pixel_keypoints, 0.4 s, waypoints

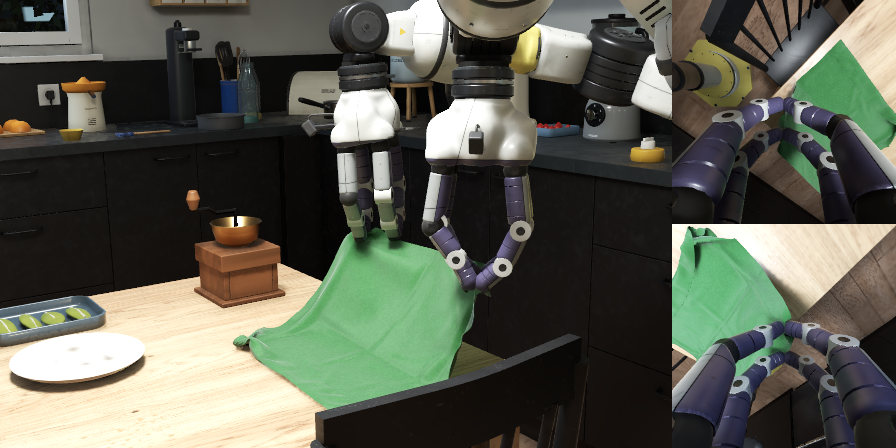R 71 4 1466, 10 98 18, 24 -20 95, 0, tips 29 -11 236, 29 13 235, -29 11 236, -29 -9 236. L 196 65 1173, -1 99 12, -97 -4 24, 0, tips 29 8 236, 29 -11 237, -29 -12 235, -29 8 234. Camera 1232, -2 -98 -21

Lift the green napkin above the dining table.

R531329493535434489539432488t500524488i500468484m500468483r500533482 L619371481606503479620504477t500474487i500538479m500534482r500468483
